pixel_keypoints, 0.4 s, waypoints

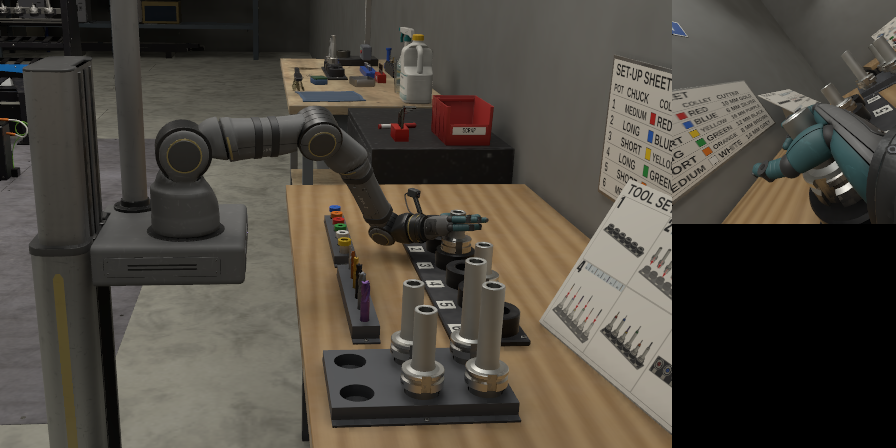R 300 -4 1714, 100 -4 3, 3 6 -100, 48, tips 20 3 105, 18 80 105, 4 46 97. Base. Camera 616, 2 -95 -30

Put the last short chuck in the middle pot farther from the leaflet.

R584499500637494505645498495t500498500i500499501m499528509 B500500500
